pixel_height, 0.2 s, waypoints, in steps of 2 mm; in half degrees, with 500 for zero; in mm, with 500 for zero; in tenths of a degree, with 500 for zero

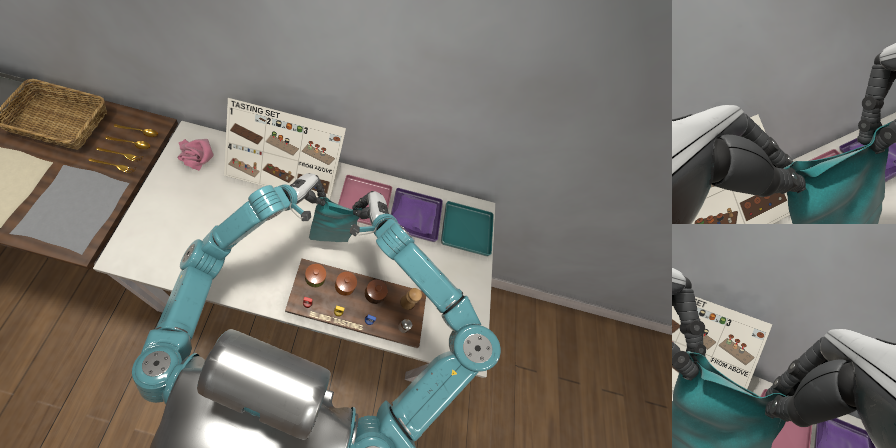R 150 910 518, -40 86 31, 27 -21 94, 0, tips 14 40 125, 22 51 126, 4 49 126. L 47 909 545, 50 86 5, -26 21 -94, 0, tips 17 -39 126, 19 -52 126, 7 -46 126. Base. Camera 2051, 9 89 46, 100 -10 0

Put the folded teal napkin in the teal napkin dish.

R357208571501500500500t503527489i498482492m501491495 L321198571501500500500t501470488i501518493m498508495 B547382491
